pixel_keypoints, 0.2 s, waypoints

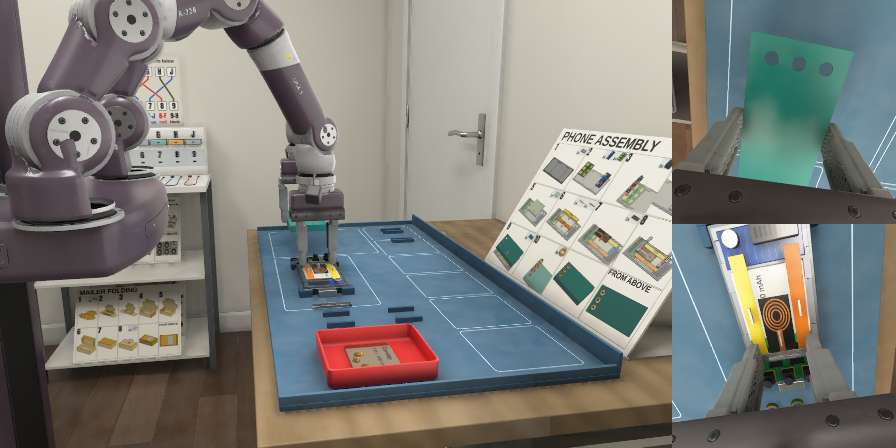R -34 61 1002, 1 98 22, -98 5 -17, 42. L -69 -19 1186, 0 97 22, 99 -4 16, 75. Base. Camera 324, -1 -97 -22

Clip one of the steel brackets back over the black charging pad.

R479452500499546500463549500 L467403500487485499448487501 B500500500
